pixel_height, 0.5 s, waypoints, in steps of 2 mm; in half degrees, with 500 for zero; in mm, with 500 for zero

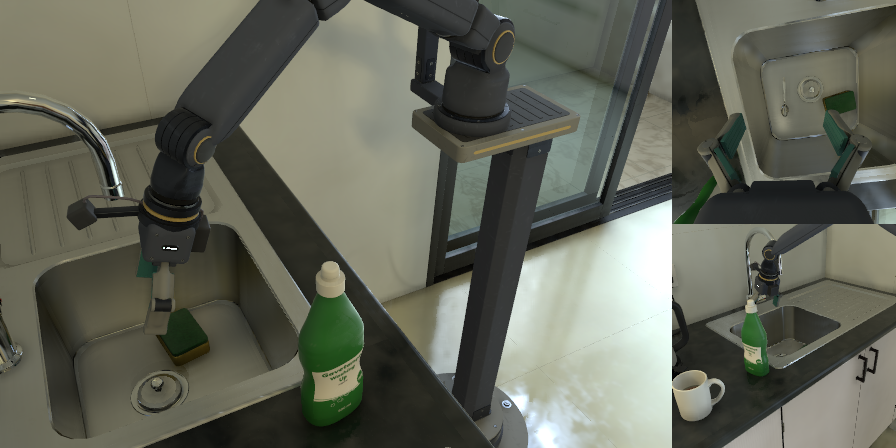R -234 522 547, -32 94 -12, -33 0 94, 96. Camera 1473, 0 59 80, 100 1 0

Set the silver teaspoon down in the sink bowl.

done
